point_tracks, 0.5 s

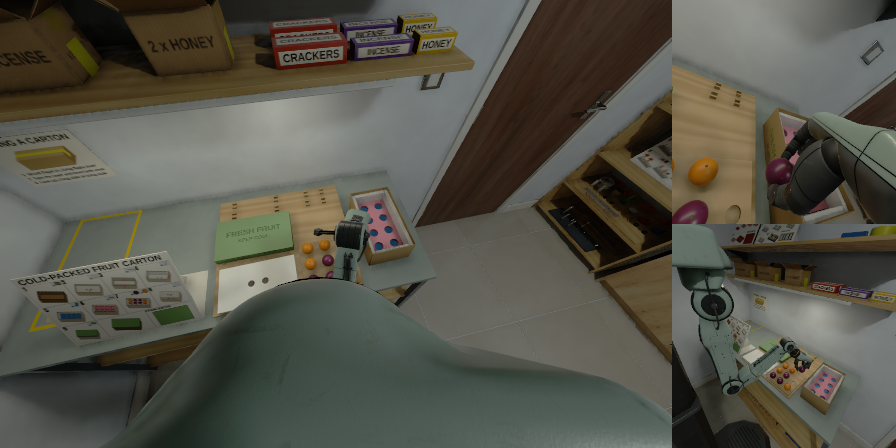R 58 36 836, 2 50 87, 30 -83 47, 26, tips 20 25 148, 20 86 150, 8 54 75, -13 51 67. Base. Head -12 57. Camera 890, 0 -54 -84
0: (352.3, 215.7, 0.732)
1: (348.9, 237.9, 0.825)
2: (352.3, 227.4, 0.847)
3: (0.020, 0.025, 0.148)
4: (0.020, 0.086, 0.150)
5: (0.008, 0.054, 0.075)
6: (-0.013, 0.051, 0.067)
base: (0.000, 0.000, 0.000)
head: (-0.203, 1.000)

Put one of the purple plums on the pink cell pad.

0: (369.9, 191.5, 0.775)
1: (365.7, 213.6, 0.872)
2: (366.5, 207.0, 0.887)
3: (0.021, 0.035, 0.147)
4: (0.021, 0.076, 0.148)
head: (-0.205, 0.999)
